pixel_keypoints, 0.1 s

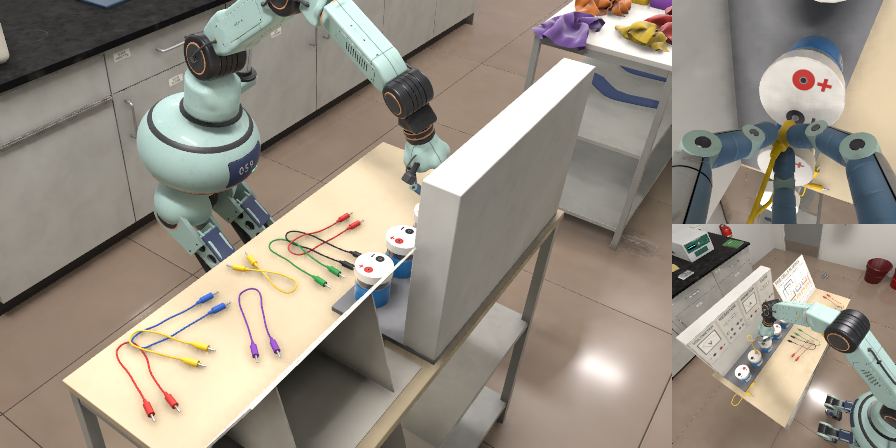R 216 -66 1480, 32 73 61, -52 -41 75, 10, tips 0 -14 145, 9 6 144, -12 7 145. Base. Camera 984, 2 -79 -61

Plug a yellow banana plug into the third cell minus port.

R587386500604455503597451498t500514492i484490488m518490488 B500500500
